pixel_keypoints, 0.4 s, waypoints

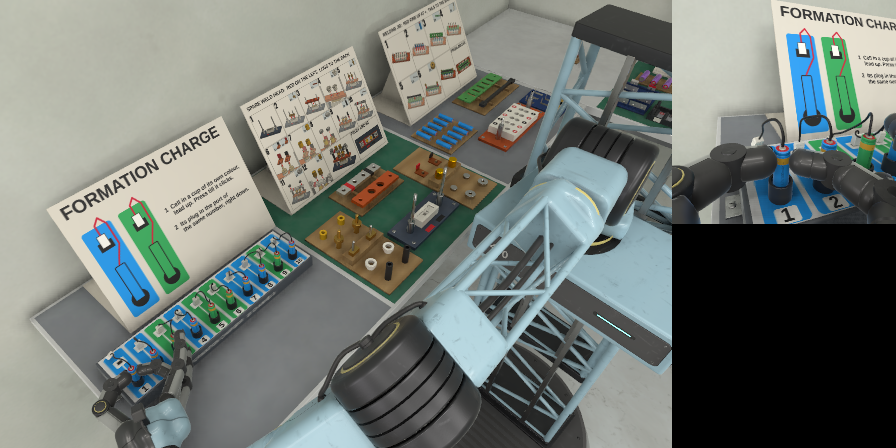R -366 266 920, -51 -61 61, 86 -35 37, 9, tips 0 -18 159, 30 95 176, 0 14 161, -30 95 177. Base. Camera 915, 1 -71 -70

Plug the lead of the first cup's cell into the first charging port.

R317801500286725497310709503t500494500i500523486m500508500r500525484 B500500500
